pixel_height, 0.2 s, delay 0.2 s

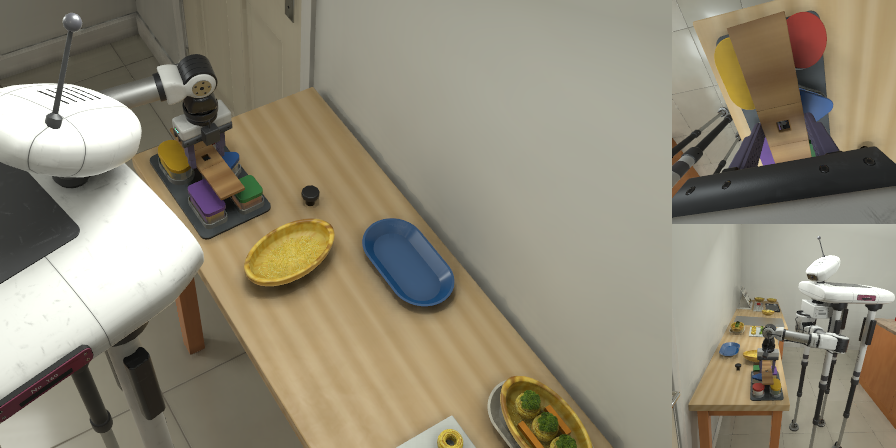R -213 1324 1195, 0 100 0, 84 0 55, 55. Base. Camera 1418, 4 79 61, 100 -5 0

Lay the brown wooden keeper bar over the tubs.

R206156087500500500487 B500500500
